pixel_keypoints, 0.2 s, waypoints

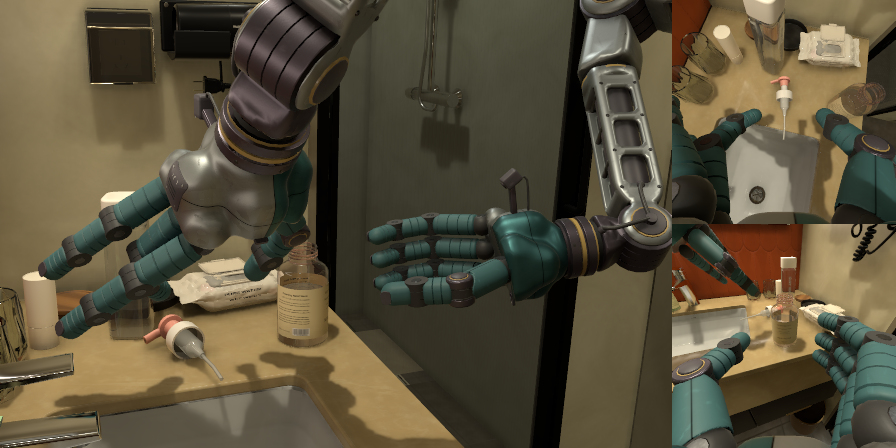R 82 69 997, -99 15 1, -3 -26 96, 115, tips 0 -75 232, 37 68 235, 0 68 235, -37 68 235. L -157 61 853, -35 59 73, 84 -15 52, 95, tips 0 72 232, 37 -164 206, 0 -52 234, -37 -164 207. Camera 424, 2 -97 -26

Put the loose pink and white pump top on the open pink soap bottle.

R626568503547614506538566501t500501500i500502500m500502500r500502500 L385501531399581520321602527t500488500i500500500m500502500r500500500
